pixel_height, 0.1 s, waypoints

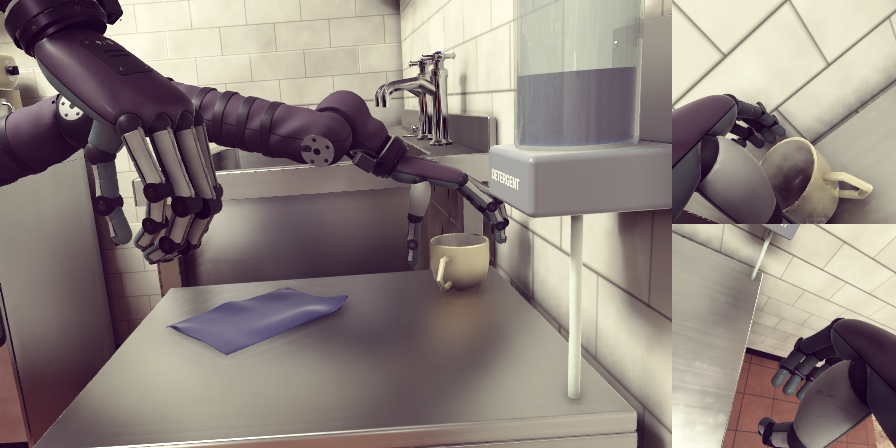R -153 89 430, -15 98 13, 94 18 -30, 32, tips 15 18 140, 21 66 141, 4 65 141, -13 66 136, -27 69 121. L 159 218 805, 23 97 -1, -97 23 6, 114, tips 16 22 138, 21 -108 141, 4 -107 140, -13 -108 136, -28 -110 119. Camera 281, -2 21 98, 100 7 0

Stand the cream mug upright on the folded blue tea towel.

R146232193500500500499t500500500m500501500l499500500 L454253051500500500500t500500500i500500500m500500500r500500500l500500500
